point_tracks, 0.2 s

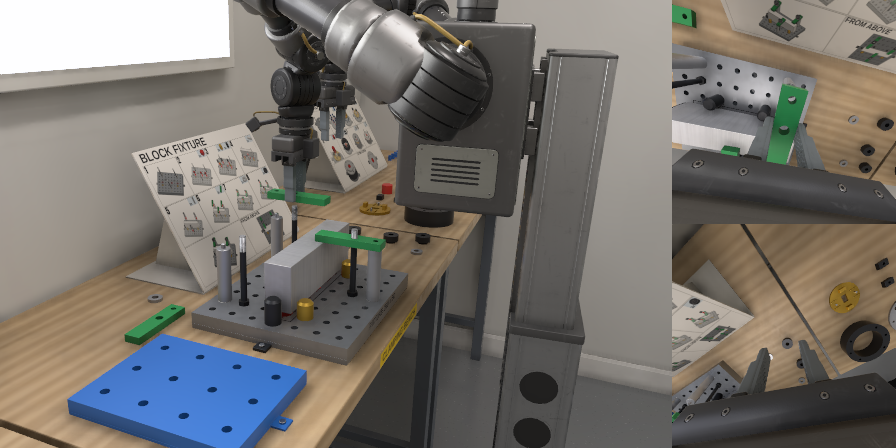R -9 -224 1533, -3 95 32, 70 -21 68, 41. L -82 -61 1217, -3 95 32, 39 -28 88, 30. Base. Camera 514, 3 -95 -32
0: (332.6, 84.9, 1.494)
1: (322.8, 135.1, 1.512)
2: (339.8, 132.3, 1.553)
10: (294.4, 132.4, 1.178)
11: (299.4, 189.5, 1.238)
12: (288.2, 195.4, 1.195)
base: (0.000, 0.000, 0.000)

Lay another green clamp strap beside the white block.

0: (332.5, 84.9, 1.494)
1: (322.7, 135.1, 1.512)
2: (339.8, 132.3, 1.553)
10: (294.3, 138.1, 1.182)
11: (297.9, 195.5, 1.236)
12: (289.7, 200.0, 1.204)
